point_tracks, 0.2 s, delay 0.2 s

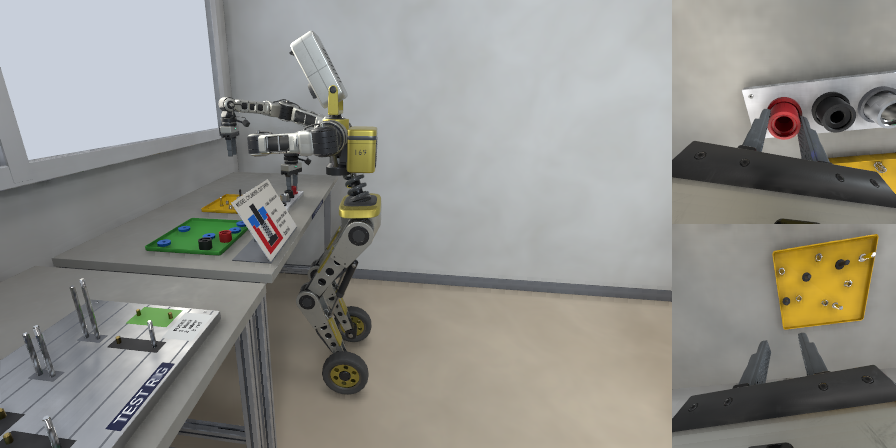R -473 -324 1577, -1 94 34, -5 34 -94, 40. L -211 -173 1673, -1 94 34, -47 30 -83, 38. Base. Camera 449, 0 -94 -34
0: (228.7, 124.7, 1.536)
1: (233.4, 151.0, 1.605)
2: (229.1, 153.0, 1.549)
10: (290.4, 162.3, 1.632)
11: (287.8, 188.4, 1.649)
12: (294.7, 185.9, 1.697)
base: (0.000, 0.000, 0.000)

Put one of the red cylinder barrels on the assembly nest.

0: (228.7, 124.7, 1.536)
1: (233.5, 151.0, 1.605)
2: (229.1, 153.0, 1.549)
10: (290.4, 163.0, 1.633)
11: (288.2, 189.0, 1.652)
12: (294.3, 186.7, 1.696)
